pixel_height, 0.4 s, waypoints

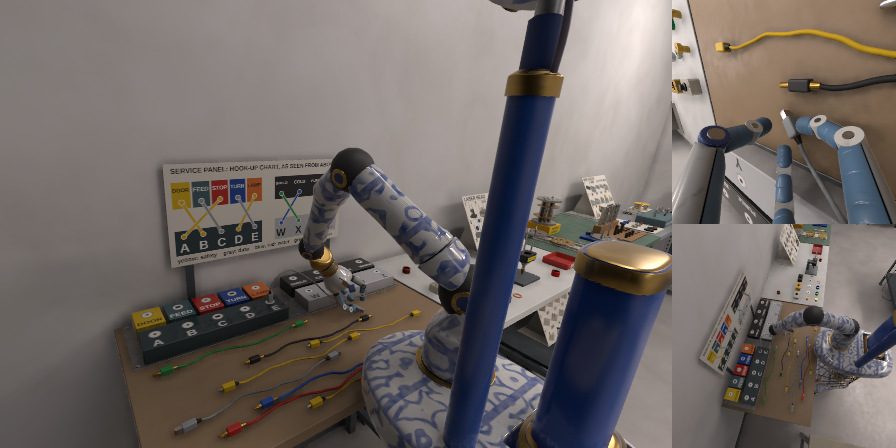R 92 568 1007, 56 79 25, -82 56 6, 31, tips 0 -24 146, 21 12 147, -20 12 147. Base. Camera 611, 2 30 95, 100 -6 0

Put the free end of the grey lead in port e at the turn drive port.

R354303027501500501501t500500500i501500500m500500500 B500500500
